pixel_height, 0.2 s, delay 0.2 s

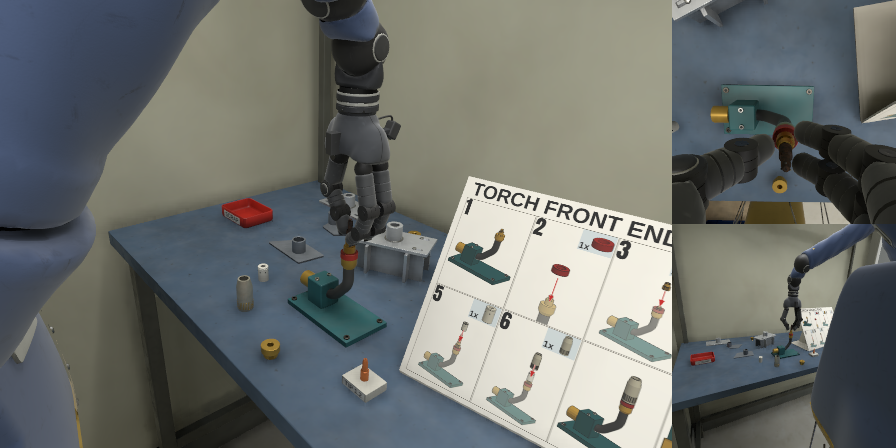R 32 319 705, 0 100 0, 60 0 -80, 15, tips 0 -20 177, 15 18 178, -15 18 178. Camera 495, 1 41 91, 100 -2 0

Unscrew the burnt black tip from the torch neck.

R353226177500593499500t500499500i500499500m500500500
